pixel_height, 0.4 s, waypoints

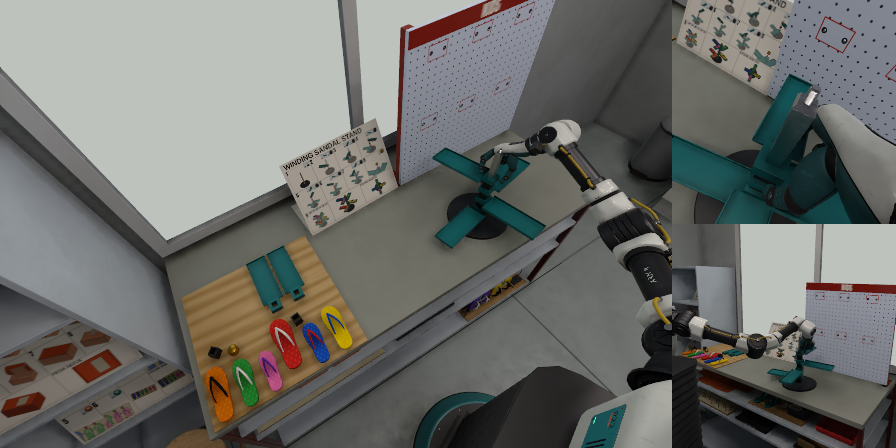R 423 813 777, -28 94 -18, -66 -5 75, 55, tips 15 11 124, 23 81 125, 7 81 124, -10 42 59, -22 41 53. Base. Camera 1025, -10 79 60, 99 12 0

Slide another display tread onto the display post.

R495167232500500500503t500501500i501501500m499506501r500499506l501498505 B500500500
